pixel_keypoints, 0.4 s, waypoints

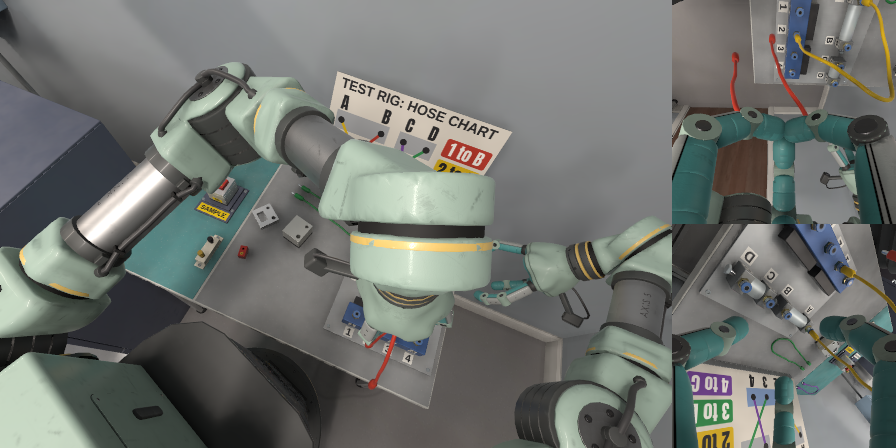R 298 110 602, -59 32 75, -80 -37 -47, 65, tips 0 -41 146, 35 20 147, -35 20 147. L 79 112 389, 13 47 88, -20 -85 48, 2, tips 0 8 134, 8 -3 134, -8 -5 134. Base. Camera 765, 9 -47 -88

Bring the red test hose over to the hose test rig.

R716562500t500501501i500500500m500500500 L649618497624647487627668491t500493495i490504493m511506492
